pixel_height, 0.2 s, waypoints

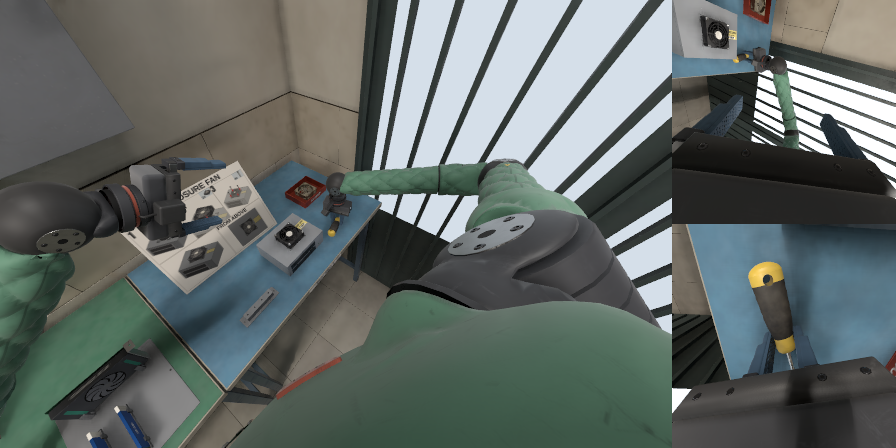R 8 752 640, 0 100 0, -94 0 34, 26. L -235 301 324, 52 47 71, 28 -88 38, 109. Base. Head -38 50. Camera 772, 0 77 64, 100 0 0

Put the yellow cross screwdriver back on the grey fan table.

R336220017500500500474 L215193471500500501500 B500500500 E502500
